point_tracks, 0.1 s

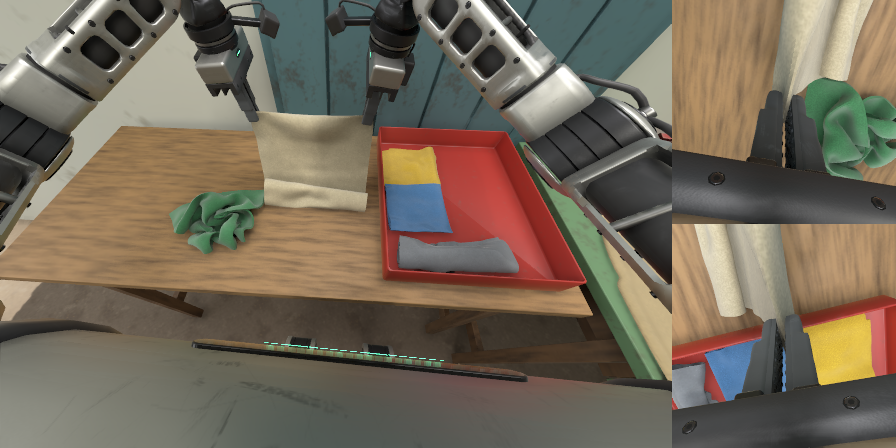R 64 -215 445, -13 43 89, 7 -90 44, 5. L -169 -225 454, 10 44 89, -5 90 -44, 5. Base. Head 5 58. Camera 1270, 0 -53 -85
0: (387.6, 46.6, 0.338)
1: (367.0, 119.3, 0.440)
2: (367.0, 110.7, 0.451)
10: (218.2, 43.3, 0.347)
11: (250.3, 116.1, 0.448)
12: (253.0, 107.9, 0.459)
base: (0.000, 0.000, 0.000)
head: (0.088, 1.011)

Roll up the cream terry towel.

0: (395.7, 10.4, 0.296)
1: (371.8, 97.9, 0.402)
2: (371.9, 88.0, 0.412)
10: (203.6, 7.2, 0.305)
11: (244.0, 94.4, 0.410)
12: (246.9, 84.8, 0.420)
